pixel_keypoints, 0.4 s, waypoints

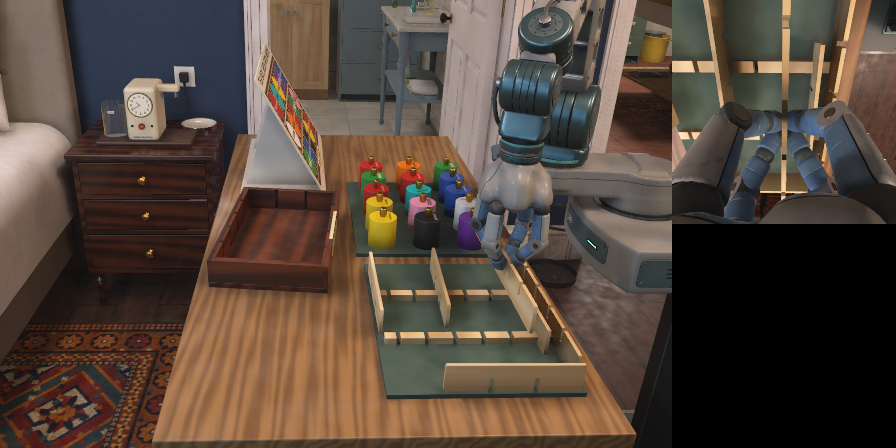R 256 51 1015, -3 90 42, 74 30 -60, 5, tips 0 -11 156, 13 0 156, 0 12 156, -12 0 156. Base. Camera 585, 2 -90 -43

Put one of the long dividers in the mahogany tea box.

R642408513627514511637520514t500517490i474500483m500474482r525500483 B500500500
